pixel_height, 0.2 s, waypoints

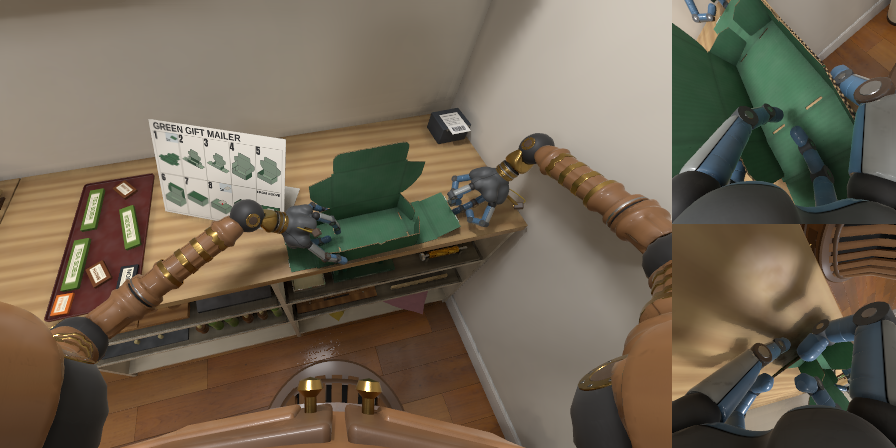R 396 800 562, -51 85 -13, -82 -53 -21, 15, tips 0 0 179, 35 0 133, 0 34 132, -34 0 132. L -11 781 463, 74 65 20, 28 -2 -96, 154, tips 0 94 182, 14 0 179, 6 -79 180, -26 1 175. Base. Head 1 57. Camera 823, 0 84 54, 100 0 0

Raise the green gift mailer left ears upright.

R454210023500500500499t500500500i500499500m500500500r500500501 L332234038501500499485t500499500i500500500m491506499r488499503 B500500500
